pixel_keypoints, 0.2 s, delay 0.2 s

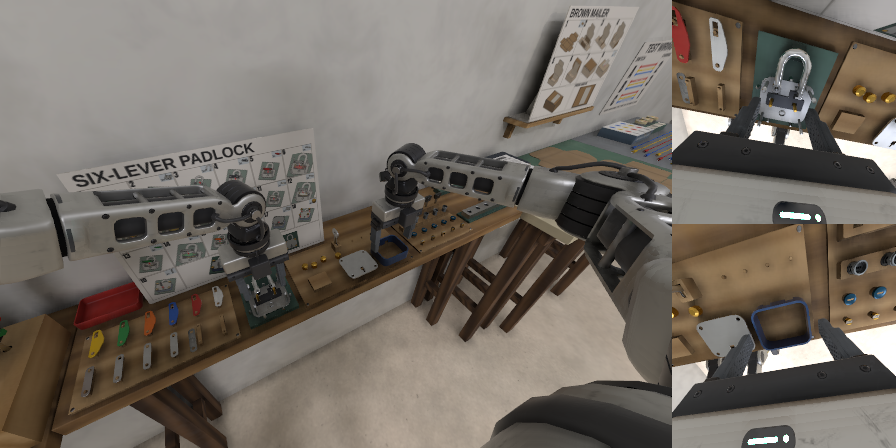R 139 39 631, 0 77 64, 88 -31 36, 91. L -149 129 526, 0 77 64, 88 -31 37, 63. Base. Camera 488, 0 -77 -64

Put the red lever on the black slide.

R562462500 L387520459420566487387607442 B500500500
